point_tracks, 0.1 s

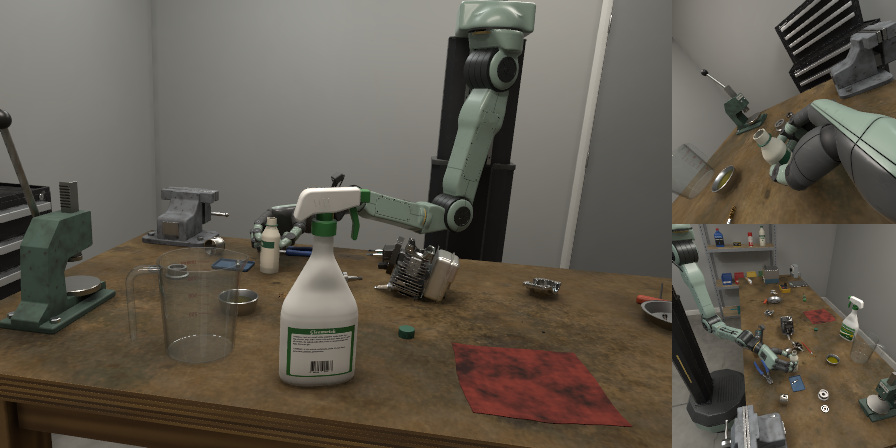R -142 40 1143, -23 56 -79, -97 -10 22, 34, tips 19 30 149, 30 83 150, 8 83 150, -13 50 69. Camera 376, 5 -97 -23
0: (287.9, 211.5, 1.238)
1: (282.8, 242.2, 1.138)
2: (259.9, 239.6, 1.149)
3: (0.019, 0.030, 0.149)
4: (0.030, 0.083, 0.150)
5: (0.008, 0.083, 0.150)
6: (-0.013, 0.050, 0.069)

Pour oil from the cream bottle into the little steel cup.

0: (288.0, 210.4, 1.237)
1: (279.8, 240.8, 1.137)
2: (263.2, 238.9, 1.146)
3: (0.021, 0.045, 0.145)
4: (0.030, 0.075, 0.148)
5: (0.008, 0.076, 0.148)
6: (-0.013, 0.050, 0.068)
